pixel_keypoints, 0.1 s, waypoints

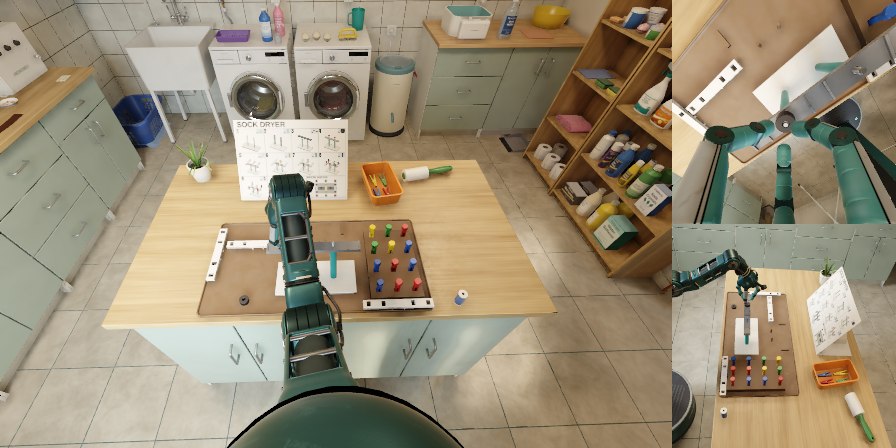R -122 38 812, 0 65 76, 39 70 -60, 25, tips 0 -22 151, 16 9 151, -19 11 151. Base. Head 5 49. Camera 1714, 0 -66 -75

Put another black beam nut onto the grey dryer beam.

R435474467439512474446533468t500497500i504503500m497502501 B500500500 E505501
